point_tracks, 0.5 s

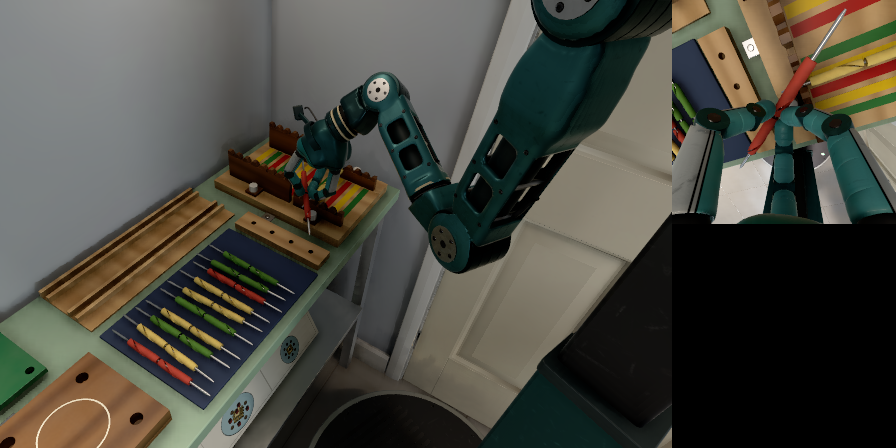R -49 -66 882, -27 63 73, 96 8 28, 4, tips 0 -19 153, 5 3 151, -6 4 148. Base. Camera 653, 10 -73 -67
0: (325.5, 142.4, 0.795)
1: (303.8, 188.6, 0.879)
2: (315.9, 189.9, 0.886)
3: (0.000, -0.019, 0.153)
4: (0.005, 0.003, 0.151)
5: (-0.006, 0.004, 0.148)
base: (0.000, 0.000, 0.000)

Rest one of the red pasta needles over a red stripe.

0: (358.6, 133.0, 0.854)
1: (329.0, 170.5, 0.943)
2: (344.3, 179.8, 0.942)
3: (0.000, 0.008, 0.138)
4: (-0.022, -0.013, 0.126)
5: (0.015, -0.009, 0.131)
